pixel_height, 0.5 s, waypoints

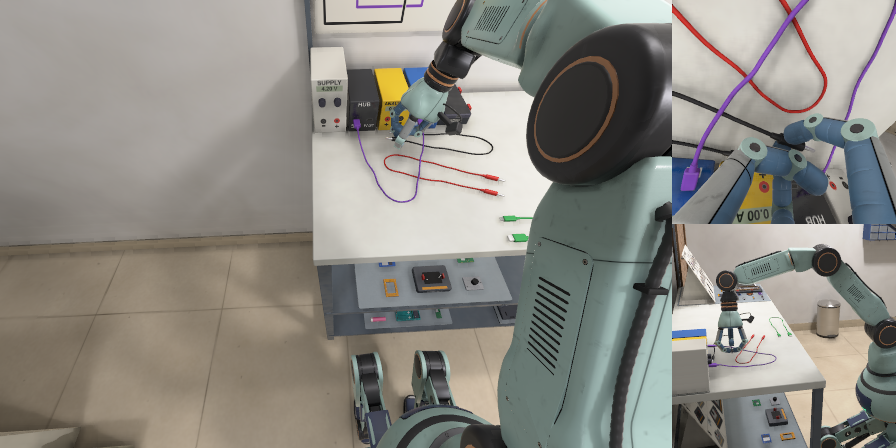R 149 422 507, -30 95 0, -95 -30 -1, 16, tips 0 28 100, 10 3 130, -9 3 130. Base. Camera 451, 0 84 55, 100 0 0

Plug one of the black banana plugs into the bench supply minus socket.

R336159044501566506485i485500489m515500489
